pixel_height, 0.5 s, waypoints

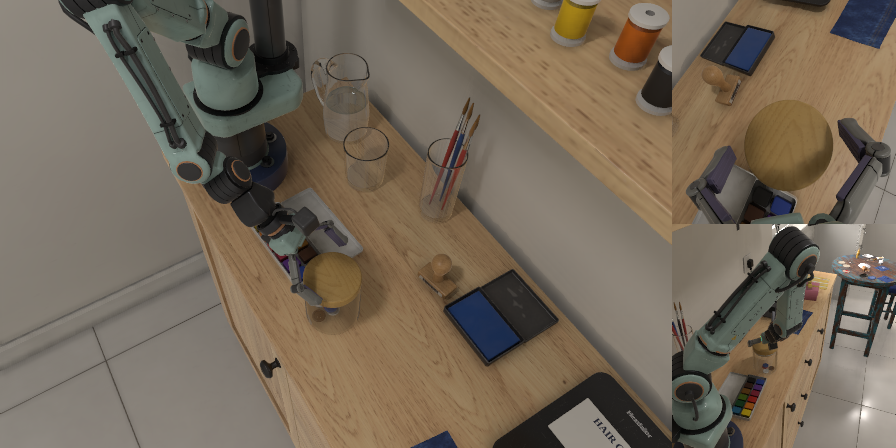R -6 714 423, 65 72 -25, -35 0 -94, 92. Camera 834, 0 82 58, 100 0 0

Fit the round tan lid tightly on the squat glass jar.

R302233194500500500500
